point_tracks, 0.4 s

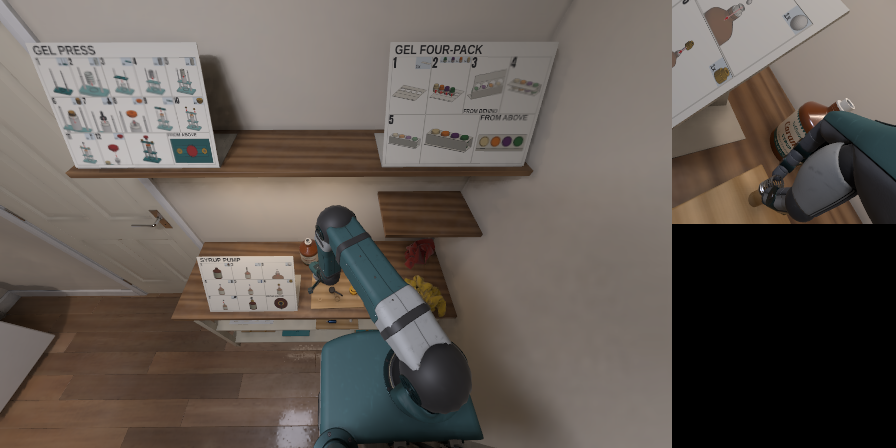R -92 254 1064, 0 63 78, -49 -68 55, 3, tips 15 33 124, 16 58 125, 7 44 64. Base. Camera 1912, 0 -63 -78
0: (313.8, 264.0, 0.971)
1: (316.7, 278.4, 1.058)
2: (314.5, 274.4, 1.071)
3: (0.015, 0.033, 0.124)
4: (0.016, 0.058, 0.125)
5: (0.007, 0.044, 0.064)
base: (0.000, 0.000, 0.000)

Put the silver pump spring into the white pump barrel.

0: (308.2, 241.2, 0.987)
1: (311.3, 256.9, 1.074)
2: (309.6, 253.7, 1.086)
3: (0.016, 0.044, 0.121)
4: (0.018, 0.048, 0.122)
5: (0.007, 0.045, 0.062)
